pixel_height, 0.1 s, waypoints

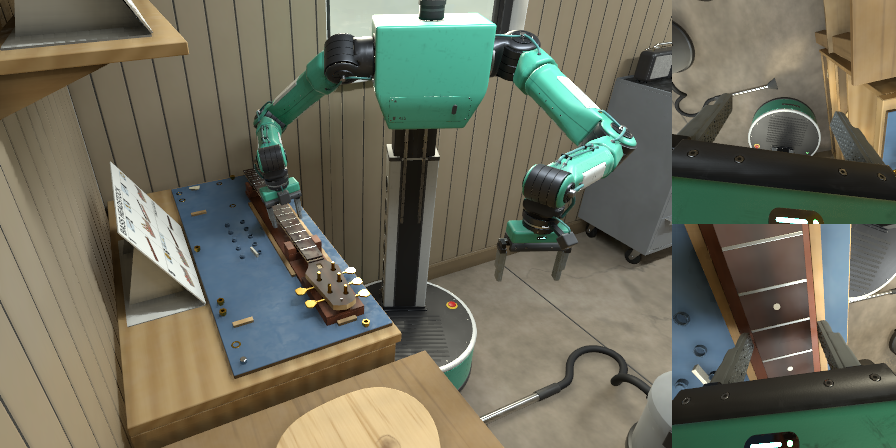R -165 767 1281, 13 99 5, 91 -14 40, 72. L 391 636 820, 0 100 0, -100 0 0, 110. Base. Camera 833, -1 52 85, 100 2 0

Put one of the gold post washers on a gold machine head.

R284209100500500501500 L526273197500500500500 B500500500
